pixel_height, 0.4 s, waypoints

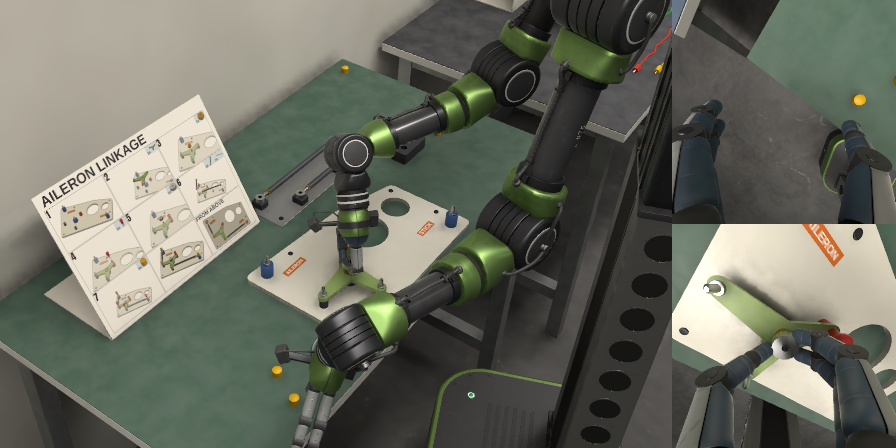R 59 1208 1256, -1 99 10, -20 -10 98, 19, tips 0 -19 143, 12 18 146, -12 17 145. L -16 1163 854, -28 94 -17, 7 20 98, 126, tips 0 75 145, 12 -74 147, -12 -74 147. Base. Camera 1270, 2 66 75, 100 -2 0

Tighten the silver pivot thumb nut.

R350256075500502501504t500498500i500503500m500503500 L308393108492522502475t500483500i500517500m500517500 B500500500
